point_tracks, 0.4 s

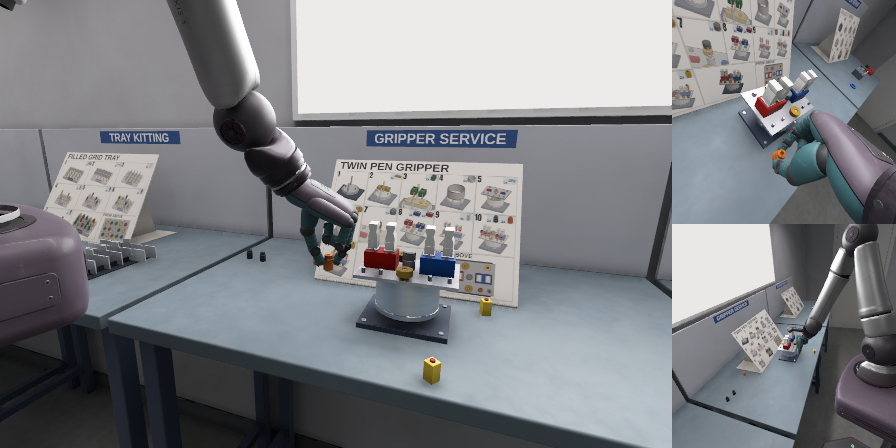R -12 53 555, -4 92 39, 99 -2 14, 3, tips 15 34 124, 16 60 125, 7 45 63, -10 43 56, -22 42 50. Base. Camera 311, 1 -97 -23
0: (330.0, 182.9, 0.508)
1: (320.1, 256.9, 0.554)
2: (334.9, 256.4, 0.557)
3: (0.015, 0.034, 0.124)
4: (0.016, 0.060, 0.125)
5: (0.007, 0.045, 0.063)
6: (-0.010, 0.043, 0.056)
7: (-0.022, 0.042, 0.050)
base: (0.000, 0.000, 0.000)

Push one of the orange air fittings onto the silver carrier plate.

0: (415.5, 174.7, 0.505)
1: (400.2, 249.8, 0.550)
2: (412.6, 249.4, 0.553)
3: (0.016, 0.044, 0.121)
4: (0.018, 0.049, 0.122)
5: (0.007, 0.044, 0.063)
